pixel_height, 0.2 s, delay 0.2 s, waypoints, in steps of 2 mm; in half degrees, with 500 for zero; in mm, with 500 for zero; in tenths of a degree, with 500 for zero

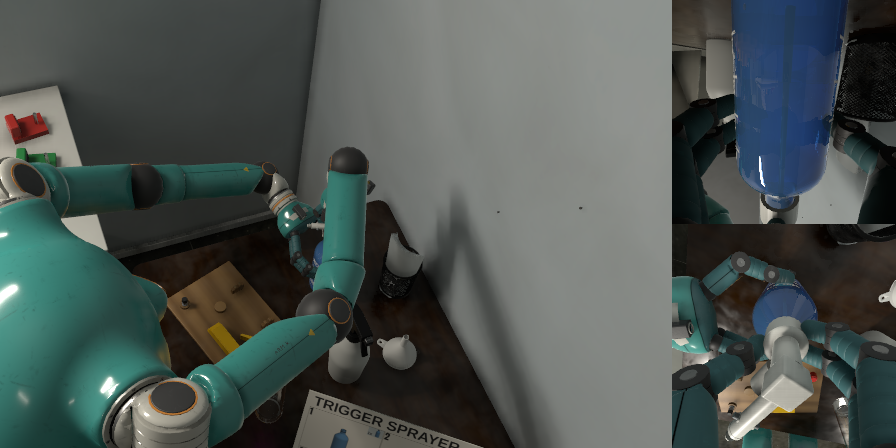R 160 1439 961, 0 100 0, 69 0 -72, 25, tips 0 -21 145, 12 21 146, -12 20 146. L 161 1529 963, 64 21 -74, 75 0 66, 66, tips 0 41 145, 12 -42 146, -12 -41 147. Base. Camera 2300, 9 82 57, 99 -11 0

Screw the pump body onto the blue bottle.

R334238430500527500486t500529486i500475489m500476490 L329260385500501500485t500466491i500527495m500529494 B500500500
